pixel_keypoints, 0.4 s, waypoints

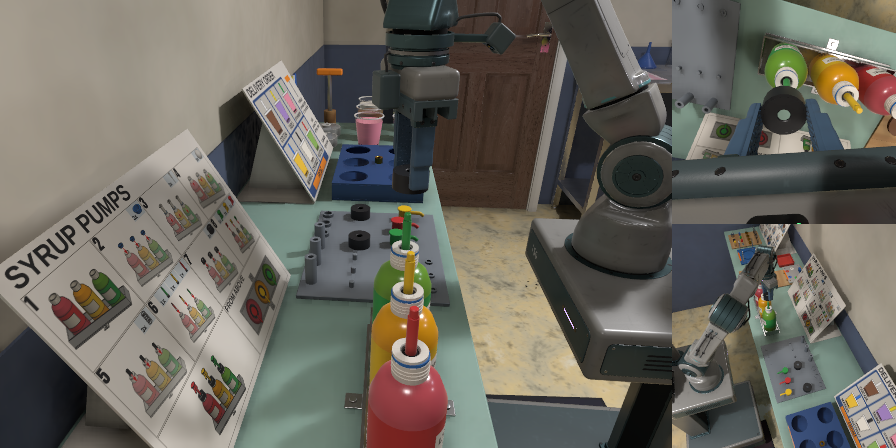R 87 -61 558, 1 89 45, 23 43 -87, 41. Camera 1265, 0 -89 -45

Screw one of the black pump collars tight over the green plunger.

R577324532561461519580486538
